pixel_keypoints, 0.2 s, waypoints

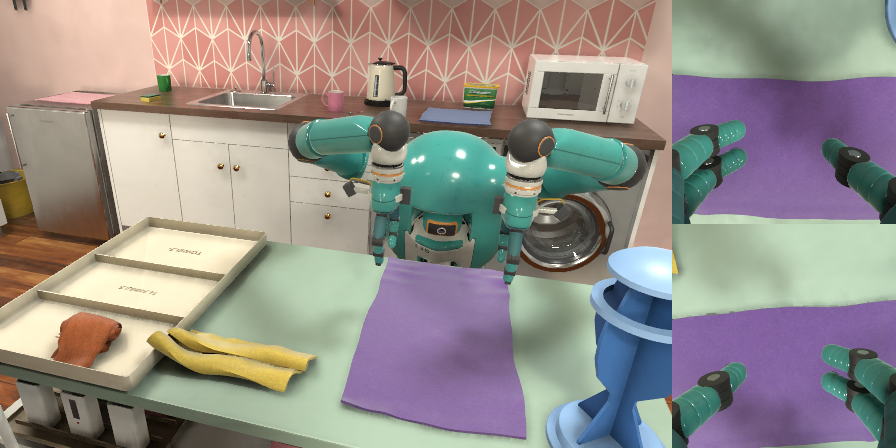R 92 48 967, -1 90 43, 28 -41 87, 56, tips 0 -37 145, 12 36 146, -12 36 147. L 318 76 907, -1 90 43, -28 41 -87, 56, tips 0 37 145, 12 -37 147, -12 -36 146. Base. Camera 1408, 1 -91 -41

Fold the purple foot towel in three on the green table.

R547465492540564489547535495t500498500i500502500m500502500 L680487495669592492669560498t500502500i500499500m500498500 B500500500
